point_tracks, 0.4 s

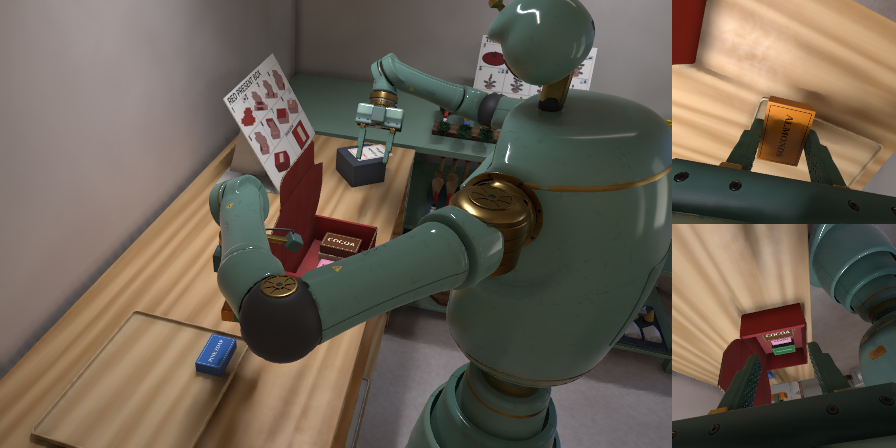R 89 -165 1308, -19 98 0, 97 19 -18, 55. L -160 140 934, -6 82 57, -10 56 -82, 47. Base. Camera 1597, 5 -82 -56
0: (380.9, 107.2, 1.309)
1: (356.5, 152.8, 1.315)
2: (386.6, 158.0, 1.302)
10: (240.9, 248.3, 0.866)
11: (238.5, 316.5, 0.906)
12: (247.7, 290.3, 0.962)
base: (0.000, 0.000, 0.000)

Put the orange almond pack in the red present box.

0: (381.0, 107.2, 1.309)
1: (356.5, 152.7, 1.315)
2: (386.6, 157.9, 1.302)
10: (310.7, 228.8, 0.914)
11: (306.0, 292.7, 0.958)
12: (312.4, 272.7, 1.005)
